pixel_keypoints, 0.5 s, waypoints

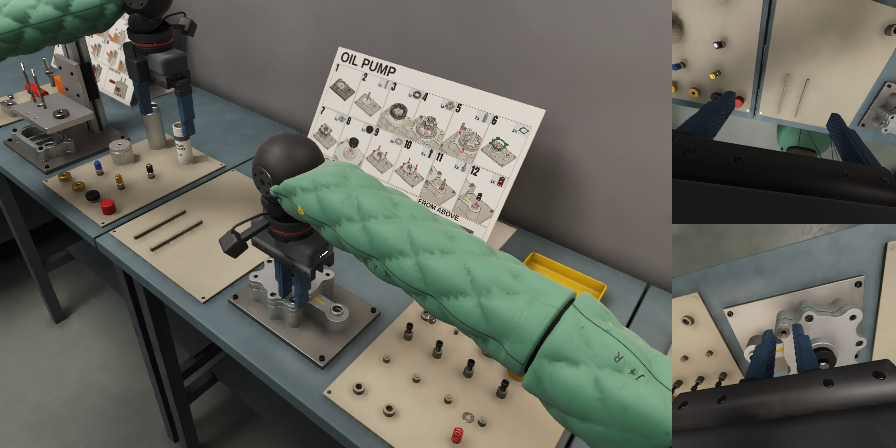R -61 100 745, -3 79 61, -77 -41 50, 22. L -293 -184 891, -3 79 61, 77 41 -49, 110. Base. Camera 1388, 3 -79 -61

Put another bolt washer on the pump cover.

R455489484467599486447579486 L318236500 B500500500
